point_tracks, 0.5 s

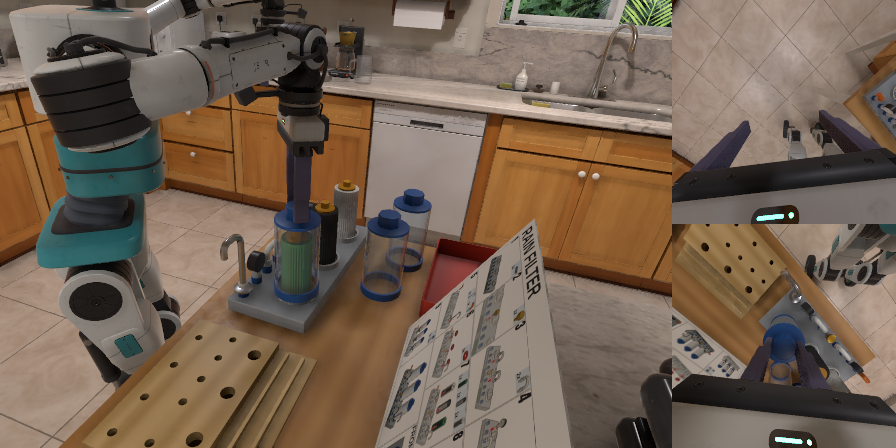R -66 -27 732, -6 88 47, -29 -46 84, 43. L -182 -407 1252, -5 88 47, 54 42 -73, 128. Base. Camera 536, 5 -88 -47
0: (297.8, 139.7, 0.675)
1: (300.6, 215.8, 0.706)
2: (292.6, 200.0, 0.758)
10: (272.5, 40.6, 1.196)
11: (284.6, 89.6, 1.198)
12: (262.9, 80.3, 1.306)
base: (0.000, 0.000, 0.000)

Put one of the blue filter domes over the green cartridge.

0: (297.8, 141.8, 0.677)
1: (295.2, 216.3, 0.710)
2: (297.7, 202.8, 0.756)
10: (272.4, 40.6, 1.196)
11: (284.5, 89.5, 1.198)
12: (262.8, 80.3, 1.306)
